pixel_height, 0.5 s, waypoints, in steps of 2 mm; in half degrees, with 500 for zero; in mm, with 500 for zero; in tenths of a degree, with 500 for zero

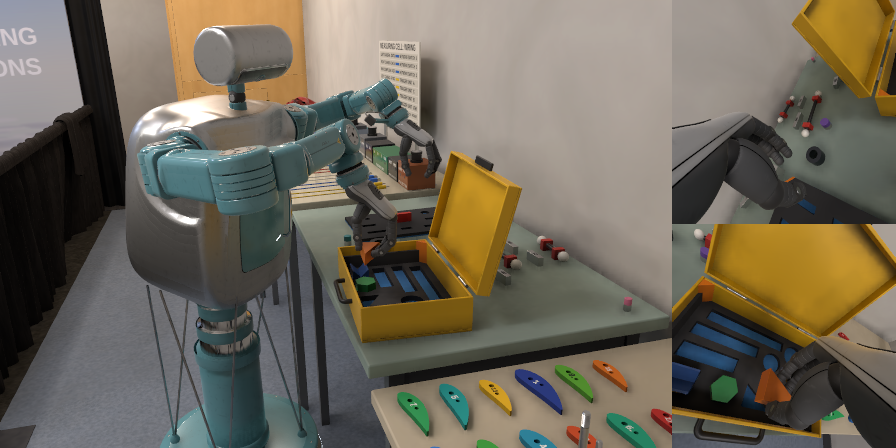R 47 414 1051, -25 97 3, 94 25 -25, 19, tips 14 28 124, 22 64 125, 4 61 125. L 199 364 1445, 0 100 0, -92 0 40, 36, tips 15 -21 124, 21 -72 125, 4 -72 125. Base. Camera 1347, -1 33 95, 100 5 0

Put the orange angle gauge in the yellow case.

R367280432500496499485t503520494i498486495m501494498 L417171492500500500501t500500500m500500500 B500500500
